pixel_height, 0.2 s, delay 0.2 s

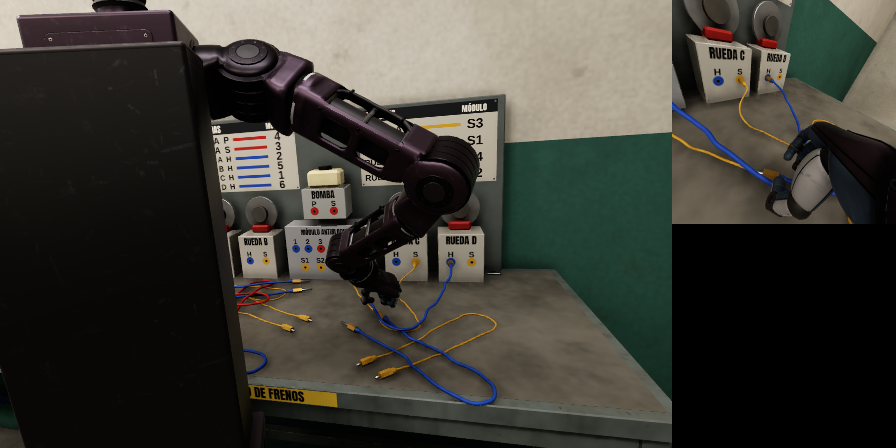R 70 370 794, -12 90 42, 97 2 24, 13, tips 14 21 90, 14 58 92, 6 36 62, -8 33 56, -18 33 50. Base. Camera 423, -2 22 97, 100 7 0

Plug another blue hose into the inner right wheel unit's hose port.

R379304049500499499501t500499500i500500500m500500500l500500500 B500500500
